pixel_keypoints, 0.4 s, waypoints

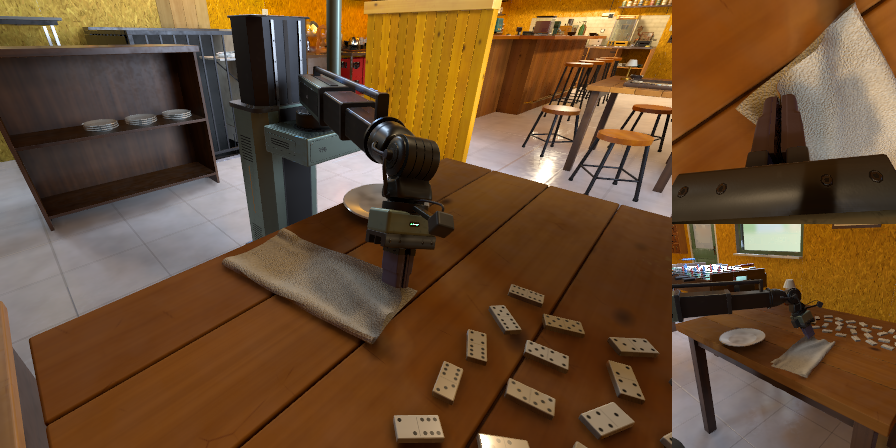R 92 83 510, -12 99 7, -89 -8 -46, 2. Camera 359, 1 -86 -50

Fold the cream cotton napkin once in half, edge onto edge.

R553473478565581509551588509
